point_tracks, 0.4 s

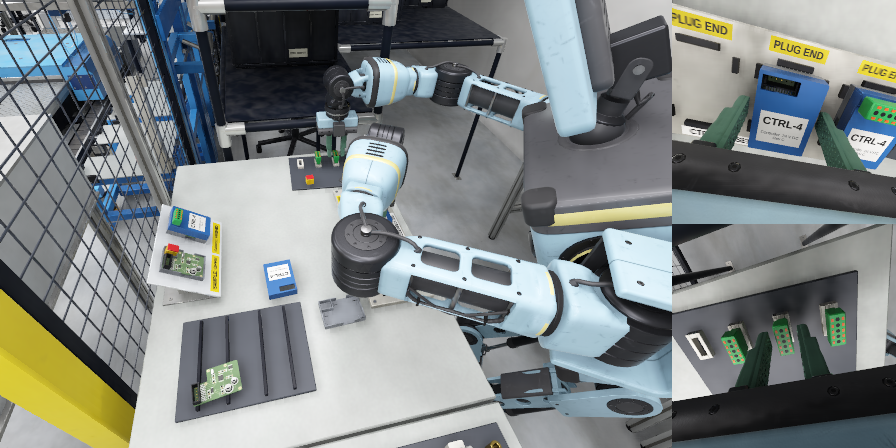R -1 -218 1046, -3 71 70, 99 -9 14, 29. L 92 -21 863, -5 72 70, -22 -69 69, 73. Base. Camera 624, 3 -71 -70
0: (336.1, 113.8, 0.962)
1: (326.8, 151.3, 1.043)
2: (342.8, 150.2, 1.050)
10: (378.5, 175.3, 0.780)
11: (366.7, 202.4, 0.895)
12: (377.8, 227.3, 0.831)
base: (0.000, 0.000, 0.000)

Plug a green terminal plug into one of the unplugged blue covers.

0: (336.2, 115.0, 0.966)
1: (330.7, 152.2, 1.048)
2: (338.8, 151.6, 1.051)
10: (379.4, 168.9, 0.763)
11: (367.2, 197.4, 0.879)
12: (378.5, 222.4, 0.815)
